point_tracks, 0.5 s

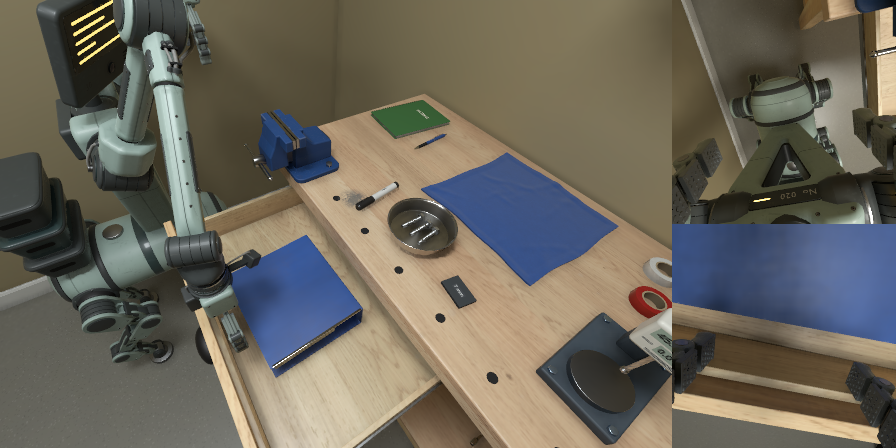R -213 196 640, -4 65 76, 53 66 -54, 116. L -334 -414 771, -4 65 76, 53 65 -54, 116. Camera 1425, 4 -65 -76
0: (215.1, 290.6, 0.549)
1: (218.5, 293.6, 0.677)
2: (242.4, 348.7, 0.604)
10: (181.7, -6.0, 0.680)
11: (206.6, 63.7, 0.734)
12: (190.1, 43.4, 0.807)

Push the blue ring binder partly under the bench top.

0: (220.7, 301.5, 0.581)
1: (223.1, 302.6, 0.709)
2: (246.2, 356.0, 0.635)
10: (181.5, -6.1, 0.680)
11: (206.5, 63.7, 0.734)
12: (190.0, 43.3, 0.807)
